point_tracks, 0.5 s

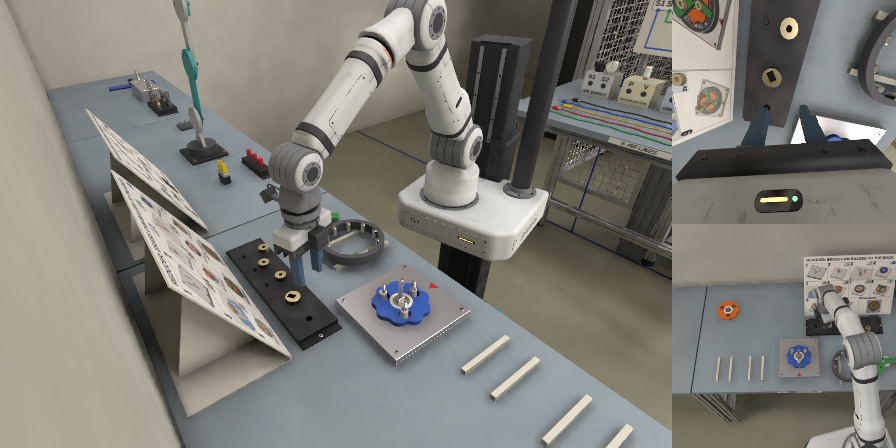R -54 93 793, 5 83 56, 60 -47 64, 41. Camera 619, -4 -82 -56
0: (301.2, 219.6, 0.725)
1: (296.8, 280.3, 0.773)
2: (317.2, 262.9, 0.812)

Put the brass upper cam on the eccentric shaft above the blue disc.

0: (283.8, 236.0, 0.751)
1: (275.8, 288.6, 0.811)
2: (305.7, 281.5, 0.824)
